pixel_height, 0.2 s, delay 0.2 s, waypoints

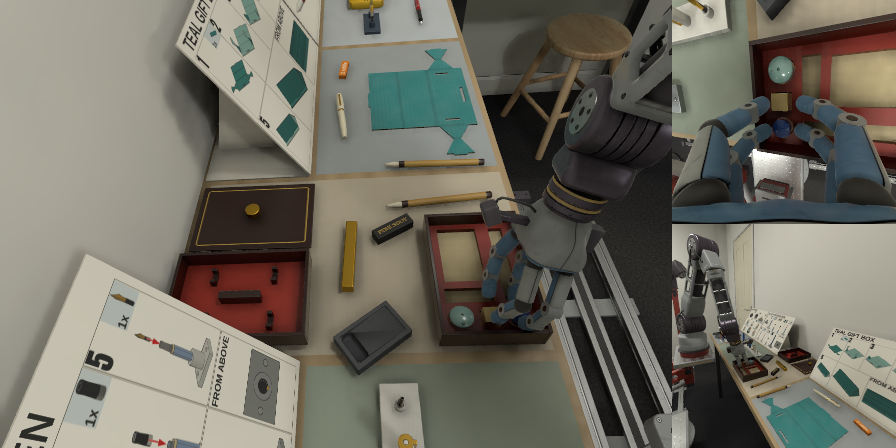R 182 529 272, -29 91 -29, 1 31 95, 28, tips 18 -23 146, 18 21 146, -18 20 146, -18 -23 147. Base. Camera 566, -6 78 62, 100 8 0

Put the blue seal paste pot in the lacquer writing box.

R512290059500500500504t500499500i500502500m500512503r500498500 B500499500
